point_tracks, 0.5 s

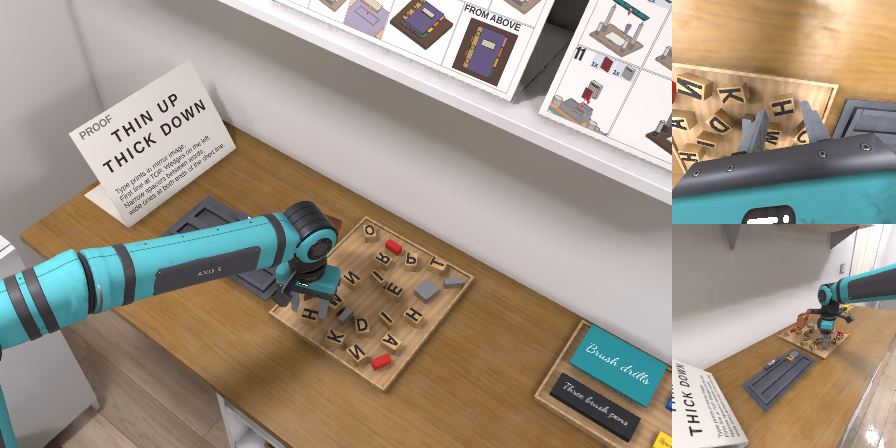R -52 162 1311, -1 66 75, -96 -23 19, 45. Base. Camera 1137, 1 -67 -75
0: (307.0, 268.6, 1.222)
1: (324.4, 310.9, 1.305)
2: (292.3, 302.5, 1.318)
base: (0.000, 0.000, 0.000)

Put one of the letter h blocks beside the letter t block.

0: (307.3, 276.0, 1.237)
1: (324.6, 317.4, 1.320)
2: (292.8, 309.2, 1.333)
